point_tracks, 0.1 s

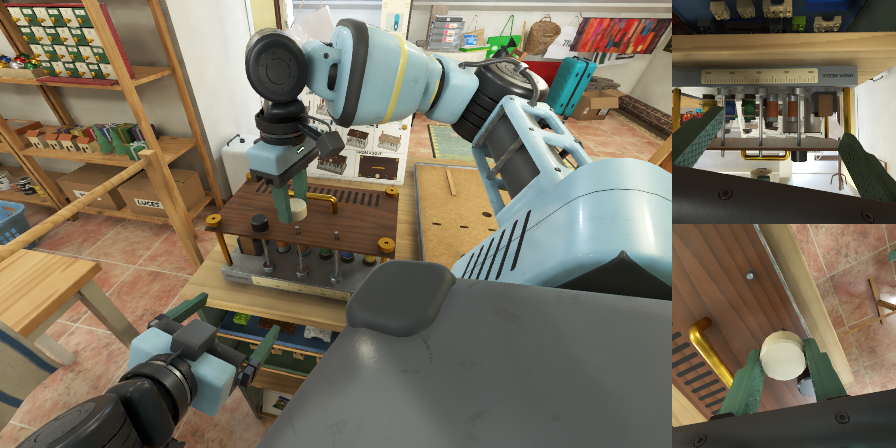R -71 -27 463, 0 77 64, -43 58 -69, 38. L -147 137 408, 21 -21 96, -92 -37 12, 110. Base. Head -55 40. Camera 1321, 0 -77 -64
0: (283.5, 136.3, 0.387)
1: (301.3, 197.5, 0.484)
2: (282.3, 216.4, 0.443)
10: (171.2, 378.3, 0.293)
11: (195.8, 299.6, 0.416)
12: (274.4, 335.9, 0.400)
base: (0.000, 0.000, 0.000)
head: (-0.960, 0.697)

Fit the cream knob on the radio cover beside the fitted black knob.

0: (283.7, 138.4, 0.389)
1: (300.3, 200.1, 0.483)
2: (283.9, 216.5, 0.448)
head: (-0.958, 0.697)
